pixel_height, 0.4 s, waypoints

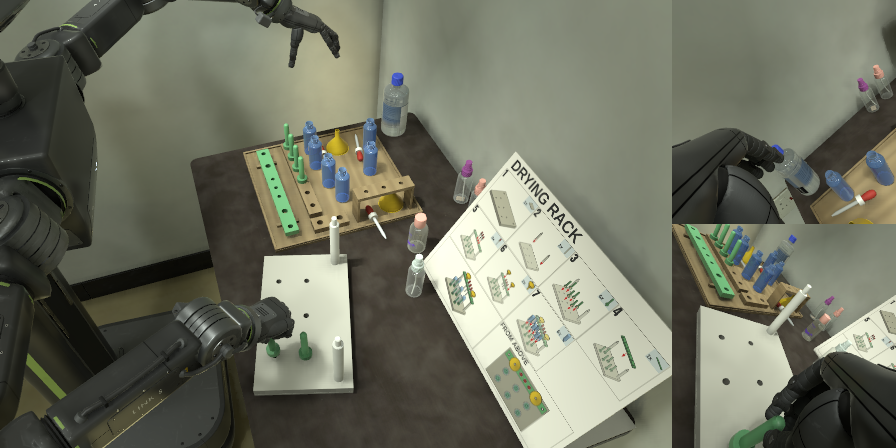R -117 771 445, 2 100 7, 66 -7 75, 3, tips 12 29 104, 20 46 105, 5 42 104, -8 36 47, -18 35 43. L -54 611 1023, 12 99 -6, -97 10 -23, 81, tips 13 10 103, 18 -89 104, 3 -90 105, -11 -90 102, -24 -88 86. Base. Camera 875, -1 75 67, 100 1 0

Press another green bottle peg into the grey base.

R270331102497500502497t503510497i498490496m500500499r500499500l501499500 L313057264 B500500500
